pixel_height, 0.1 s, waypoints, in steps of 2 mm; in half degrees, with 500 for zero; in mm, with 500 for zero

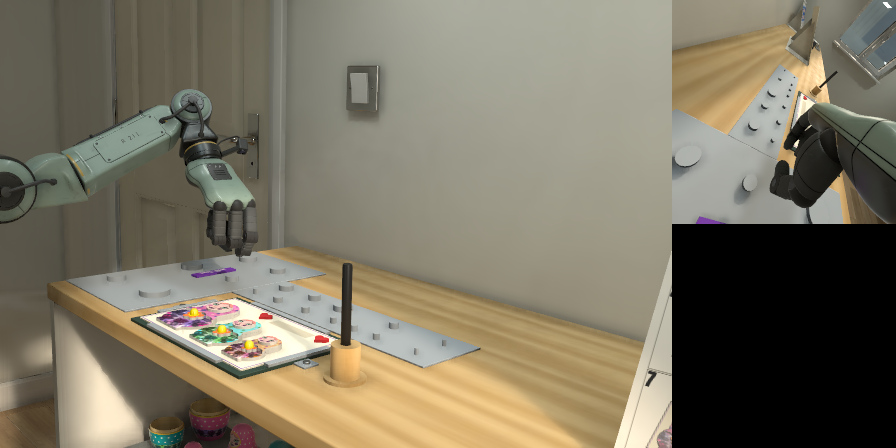R -169 281 1226, 0 100 1, 57 1 -82, 11, tips 22 35 128, 24 78 130, 8 52 89, -13 49 79. Camera 1140, 0 18 98, 100 -3 0

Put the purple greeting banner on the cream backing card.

R218255422501495500500t500500500i500500500m500500499r500500500
